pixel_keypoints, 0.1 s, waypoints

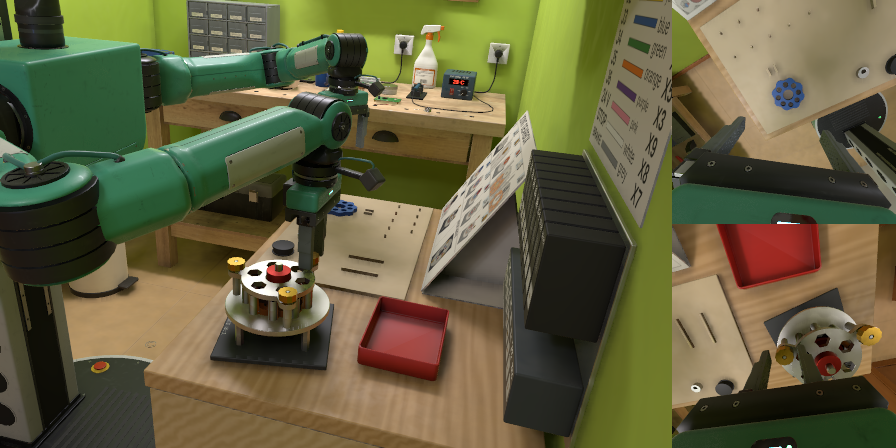R -38 47 846, -7 91 41, -32 37 -87, 39. L 9 -180 1256, -6 91 41, -79 20 -58, 110. Camera 503, 6 -91 -41

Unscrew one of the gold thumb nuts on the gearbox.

R479434500489536492460552508 L506302500
